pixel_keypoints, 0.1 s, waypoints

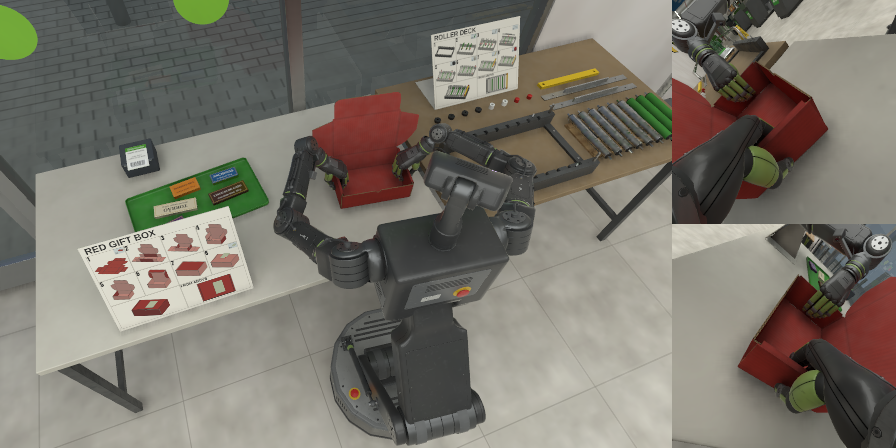R 259 -176 1659, -2 55 83, -98 16 -13, 4, tips 15 39 122, 20 57 125, 4 59 124, -13 59 121, -28 59 109. L 0 -137 1628, -3 56 83, -100 1 -4, 3, tips 17 -41 121, 21 -60 125, 3 -57 125, -13 -56 123, -27 -54 108. Base. Camera 1319, 2 -55 -83

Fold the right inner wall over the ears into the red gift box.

R570401508567432507564434508t503528486i500485494m501494498r501496499l500500500 L500415507497447507500447507t499492497i500505499m500503499r500502498l500500500 B500500500
